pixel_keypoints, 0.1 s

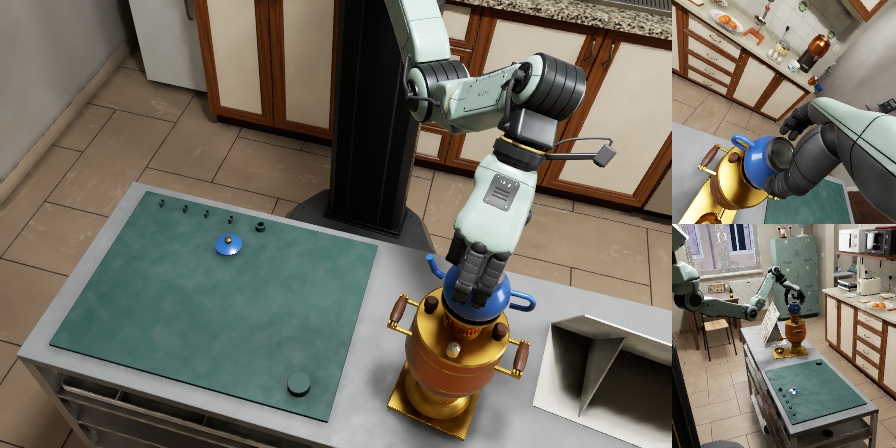R 206 65 862, -5 63 78, -49 66 -57, 77, tips 19 8 149, 31 104 150, 8 104 150, -13 48 79. Base. Camera 1093, 4 -64 -77

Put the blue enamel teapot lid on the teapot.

R668486498658530500632607497t500500500i500500500m500500500r500500501 B500500500
